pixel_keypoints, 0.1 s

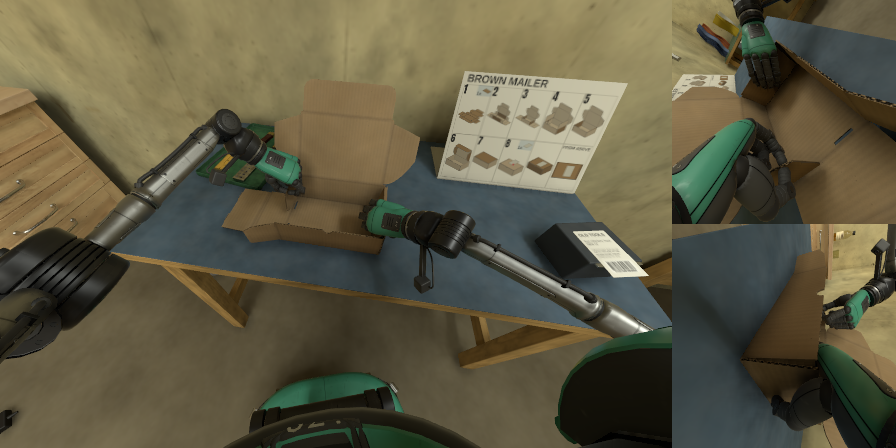R 113 -1 580, 13 -6 99, -97 -20 11, 19, tips 16 33 122, 21 67 124, 4 68 124, -12 67 122, -27 69 109. L -120 -82 607, 3 41 91, -98 -16 11, 0, tips 17 -35 106, 20 -50 105, 6 -45 63, -10 -43 56, -22 -41 51. Base. Head -9 43. Camera 1276, 2 -63 -78

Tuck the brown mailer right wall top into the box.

R549504506549497506541496502t503526488i499486496m500494498r500500500l500500500 L443413510451454508458455508t502483491i504518486m500500500r500500500l500500500 B500500500
